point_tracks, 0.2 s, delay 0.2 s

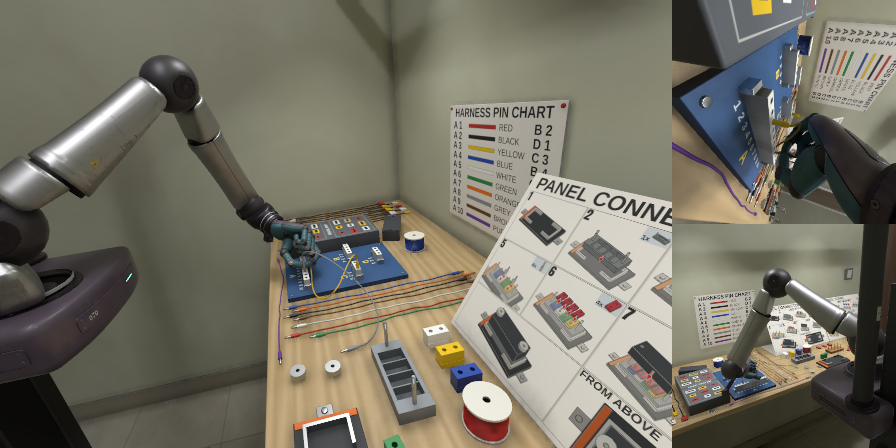R -76 106 756, 22 79 -57, 98 -18 13, 0, tips 18 39 106, 18 55 109, 7 45 63, -11 43 55, -22 42 50. Base. Camera 405, -12 -93 -35
0: (296.1, 227.3, 0.825)
1: (299.4, 267.7, 0.755)
2: (307.5, 266.0, 0.758)
3: (0.018, 0.039, 0.106)
4: (0.018, 0.055, 0.109)
5: (0.007, 0.045, 0.063)
6: (-0.011, 0.043, 0.055)
7: (-0.022, 0.042, 0.050)
base: (0.000, 0.000, 0.000)

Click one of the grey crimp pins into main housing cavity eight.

0: (296.6, 229.1, 0.825)
1: (299.8, 269.7, 0.755)
2: (308.0, 268.0, 0.757)
3: (0.021, 0.055, 0.095)
4: (0.023, 0.037, 0.096)
7: (-0.022, 0.042, 0.051)
